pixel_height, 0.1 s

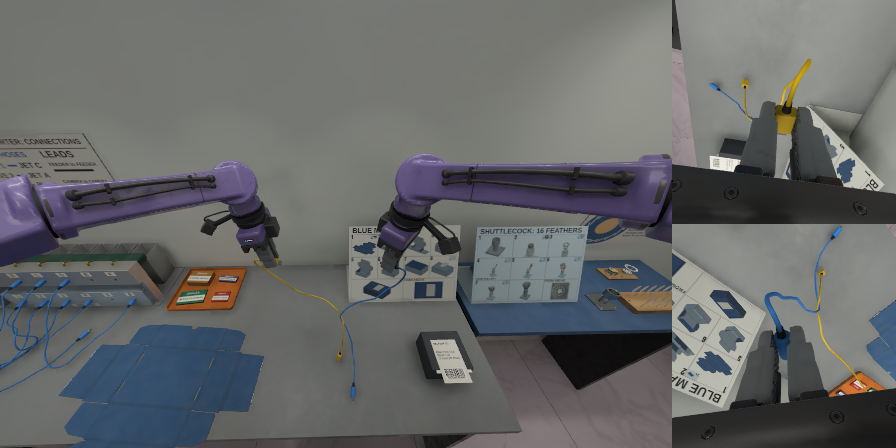R 121 376 340, -8 100 6, -64 0 -77, 13. L -160 408 381, 14 99 1, -4 -1 100, 17. Base. Head 0 38. Camera 787, 0 62 79, 100 0 0

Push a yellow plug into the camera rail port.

R390255434499510499487 L260250410499479503483 E500500
